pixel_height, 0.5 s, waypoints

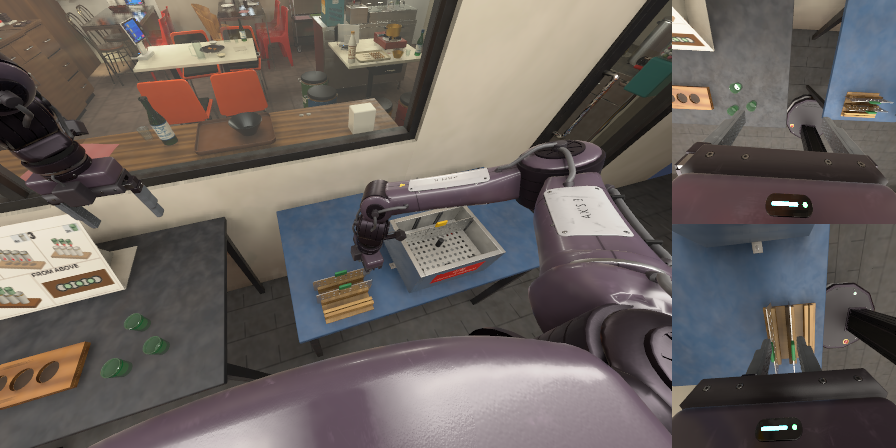R 89 643 319, 0 100 0, 28 0 -96, 36. L -431 358 289, 0 100 0, 97 0 24, 110. Base. Camera 840, 0 80 60, 100 0 0

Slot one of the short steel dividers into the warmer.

R344282140500500500500 L124215482500500500500 B500500500
